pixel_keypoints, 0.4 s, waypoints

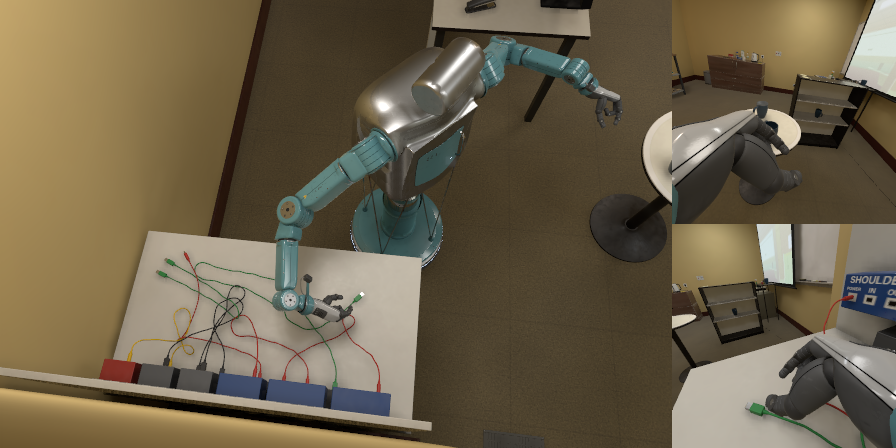R 29 264 1705, 56 -18 81, 67 68 -31, 18, tips 15 24 124, 16 70 125, 7 43 74. L 951 -352 1775, 20 93 31, -97 23 -5, 17, tips 15 -25 124, 15 -69 125, 6 -43 74. Base. Camera 1781, -4 -38 -92

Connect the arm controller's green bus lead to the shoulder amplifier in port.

R499623541515600539523615537t500500500i499500500m500500500 L769296500764350500776346500t500500500i500500500m499500500 B500500500
